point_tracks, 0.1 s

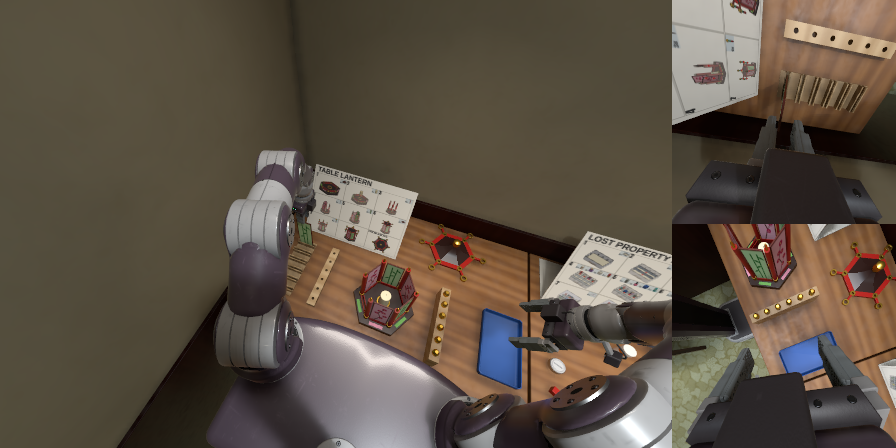R 459 247 660, -33 34 88, 57 -67 47, 92. L -123 -26 1004, -8 55 83, -39 75 -53, 23. Base. Camera 1813, 0 -58 -81
0: (576.4, 322.7, 0.554)
1: (515.7, 343.3, 0.633)
2: (526.9, 304.7, 0.687)
10: (301.4, 195.7, 0.904)
11: (299.5, 220.3, 0.992)
12: (304.8, 211.8, 1.015)
base: (0.000, 0.000, 0.000)

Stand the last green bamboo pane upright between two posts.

0: (576.5, 322.8, 0.554)
1: (515.7, 343.3, 0.633)
2: (527.0, 304.7, 0.687)
10: (301.2, 196.8, 0.910)
11: (299.3, 221.2, 0.998)
12: (304.5, 212.7, 1.022)
